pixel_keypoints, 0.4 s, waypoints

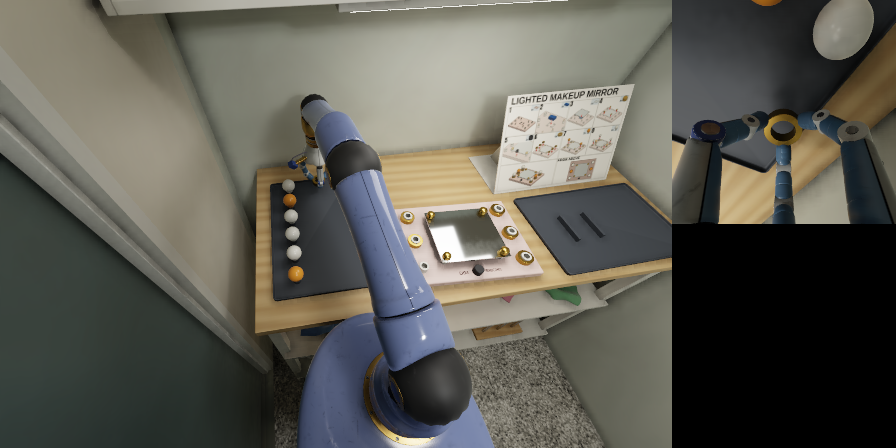R -58 -150 935, -1 57 82, -20 -81 56, 36, tips 0 -27 146, 22 12 146, -22 12 146. Base. Camera 707, 0 -60 -80

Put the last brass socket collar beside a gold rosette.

R489396475491445482488432473t500509497i487492494m513493494 B500500500
